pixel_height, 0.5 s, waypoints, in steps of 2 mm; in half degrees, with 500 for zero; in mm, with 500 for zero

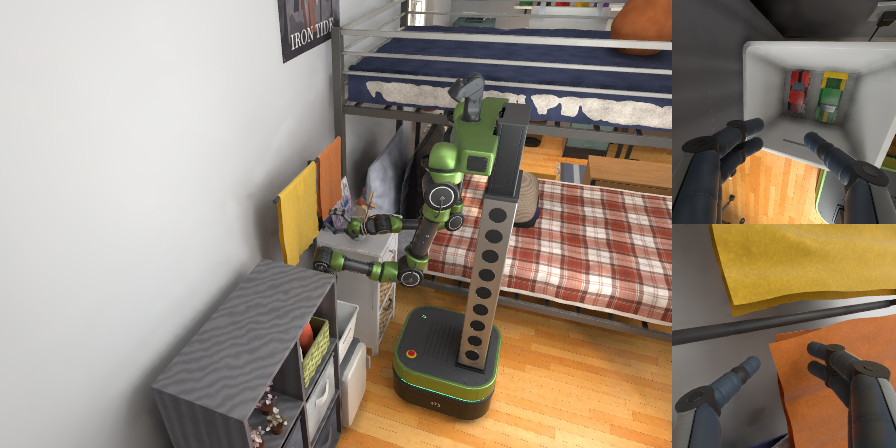R -63 1088 1735, -92 -37 12, 37 -93 -5, 50, tips 0 -34 146, 12 33 147, -12 33 147. L -89 1329 1446, -12 95 -30, 35 32 88, 43, tips 0 31 146, 12 -30 147, -12 -30 146. Camera 1985, -2 54 84, 100 3 0

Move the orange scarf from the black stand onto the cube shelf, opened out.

R325216453500500500501t500500500i500500500m500500500 L324303328500500500501t500500500i500500500m500500500
